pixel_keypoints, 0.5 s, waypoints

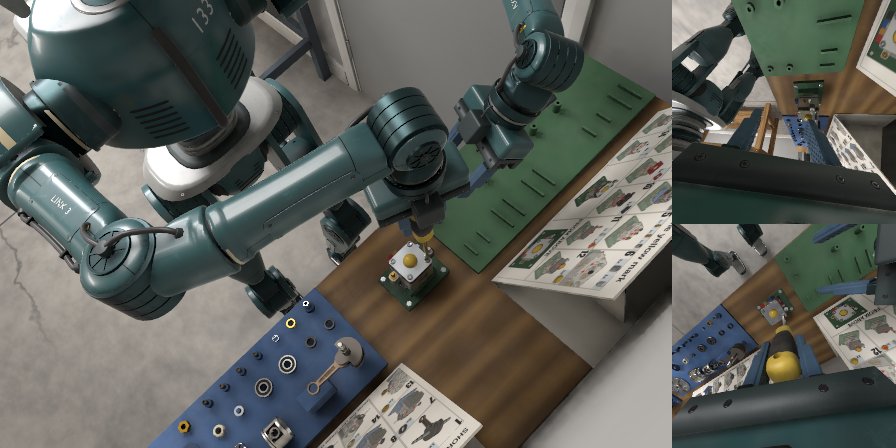R 109 -6 704, 20 40 89, 92 -39 -3, 33. L 174 -77 809, -38 55 74, 34 83 -45, 60. Base. Camera 888, -20 -40 -89

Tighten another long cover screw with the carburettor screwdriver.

R574428509575490511589498503 L666335500 B500500500
